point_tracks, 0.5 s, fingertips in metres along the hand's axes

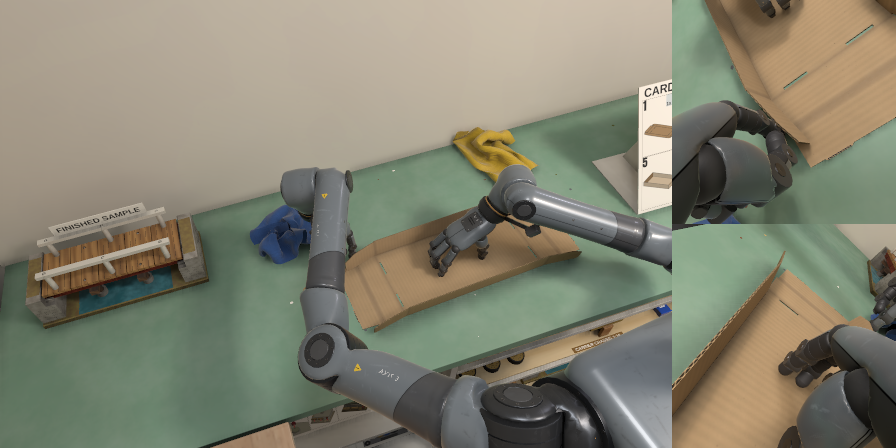R 282 84 1214, 4 63 78, -95 27 -16, 89, tips 17 -6 123, 28 99 125, 6 99 125, -17 99 121. L -23 69 1204, -28 72 64, -86 11 -50, 0, tips 35 -77 94, 30 -110 121, 6 -40 65, -13 -37 60. Camera 1027, -7 -63 -77
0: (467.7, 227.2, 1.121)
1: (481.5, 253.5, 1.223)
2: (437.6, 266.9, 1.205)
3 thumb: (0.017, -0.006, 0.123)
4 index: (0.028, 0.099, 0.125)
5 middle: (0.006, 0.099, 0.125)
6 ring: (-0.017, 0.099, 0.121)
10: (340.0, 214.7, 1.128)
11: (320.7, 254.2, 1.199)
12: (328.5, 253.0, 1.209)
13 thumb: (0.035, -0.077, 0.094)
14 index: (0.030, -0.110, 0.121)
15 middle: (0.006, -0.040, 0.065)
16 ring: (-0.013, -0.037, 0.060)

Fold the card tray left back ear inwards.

0: (466.6, 231.2, 1.139)
1: (477.9, 258.2, 1.239)
2: (440.5, 269.8, 1.224)
3 thumb: (0.015, 0.006, 0.125)
5 middle: (0.006, 0.096, 0.126)
10: (352.2, 221.7, 1.109)
11: (332.1, 261.6, 1.181)
12: (339.9, 260.3, 1.190)
14 index: (0.030, -0.110, 0.120)
